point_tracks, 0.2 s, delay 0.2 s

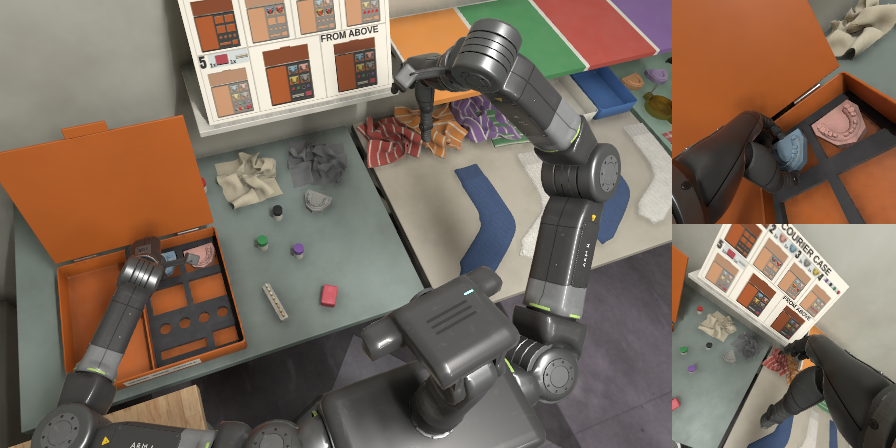R 131 -196 822, -7 51 86, -34 -82 47, 96, tips 15 -12 123, 21 106 124, 4 106 125, -13 107 122, -28 104 102. L -424 98 1152, -9 45 89, 34 85 -40, 36, tips 16 -12 124, 16 -82 126, 6 -45 63, -10 -43 56, -22 -42 51. Base. Camera 1901, 7 -51 -86
0: (426.7, 52.5, 0.720)
1: (424.9, 134.0, 0.795)
2: (397.3, 86.5, 0.849)
3: (0.015, -0.012, 0.123)
4: (0.021, 0.106, 0.124)
5: (0.004, 0.106, 0.125)
6: (-0.013, 0.107, 0.122)
7: (-0.028, 0.104, 0.102)
10: (147.1, 243.1, 1.045)
11: (162.2, 273.9, 1.141)
12: (157.7, 253.3, 1.163)
13: (0.016, -0.012, 0.124)
14: (0.016, -0.082, 0.126)
15: (0.006, -0.045, 0.063)
16: (-0.010, -0.043, 0.056)
17: (-0.022, -0.042, 0.051)
base: (0.000, 0.000, 0.000)

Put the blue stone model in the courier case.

0: (426.6, 52.5, 0.719)
1: (424.9, 134.0, 0.795)
2: (397.3, 86.5, 0.849)
10: (147.3, 243.8, 1.047)
11: (162.4, 275.2, 1.142)
12: (157.6, 253.2, 1.165)
13: (0.016, -0.009, 0.124)
14: (0.017, -0.085, 0.126)
16: (-0.011, -0.043, 0.055)
